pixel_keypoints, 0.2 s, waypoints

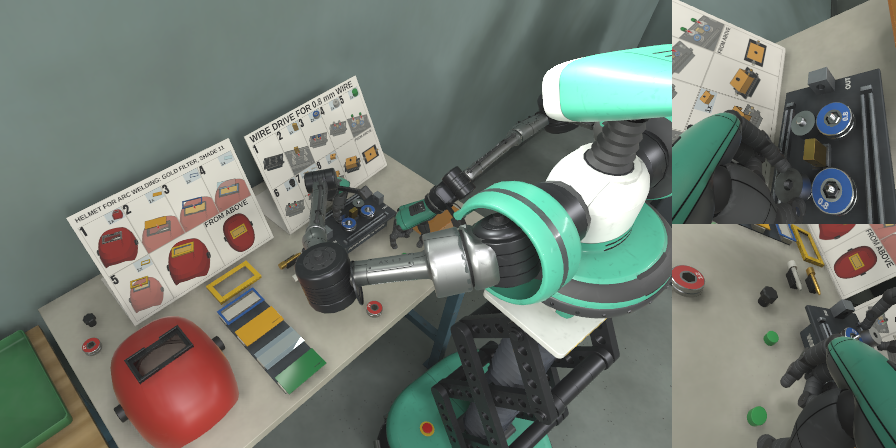R 186 53 1278, 0 68 73, -100 5 -4, 32, tips 15 14 124, 15 79 125, 6 44 74, -10 40 66, -22 39 59. L 10 -35 1316, 0 68 73, -29 70 -65, 14, tips 15 -26 124, 15 -66 125, 6 -45 63, -10 -43 56, -22 -42 51. Base. Camera 1032, 0 -68 -73

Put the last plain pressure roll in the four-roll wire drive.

R575481499581528500559529499t500500500i500500500m500500500r500501500l500500500 L503431503502485506504478500t501486496i502514496m500500500r500501500l501501501 B500500500
